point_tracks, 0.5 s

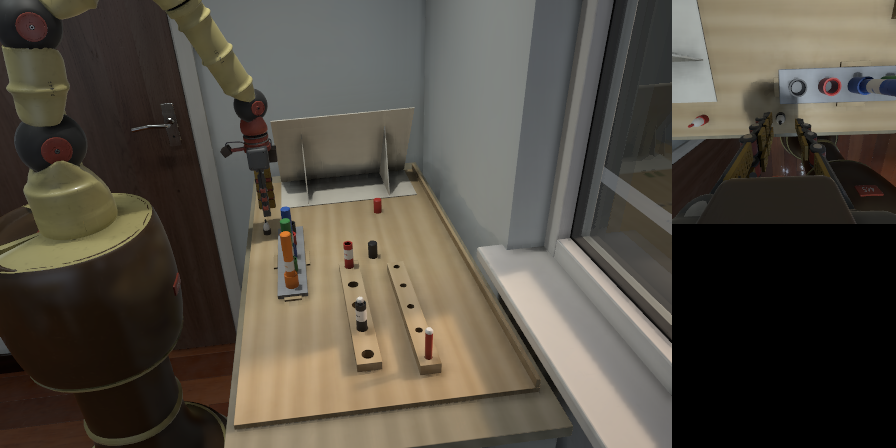R -189 -51 1384, 7 87 49, 10 48 -87, 36. Base. Camera 732, -7 -87 -49
0: (259.1, 163.5, 1.325)
1: (265.8, 199.7, 1.408)
2: (265.5, 209.1, 1.359)
base: (0.000, 0.000, 0.000)

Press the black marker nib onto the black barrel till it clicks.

0: (255.0, 168.0, 1.338)
1: (261.7, 203.4, 1.422)
2: (261.3, 212.9, 1.373)
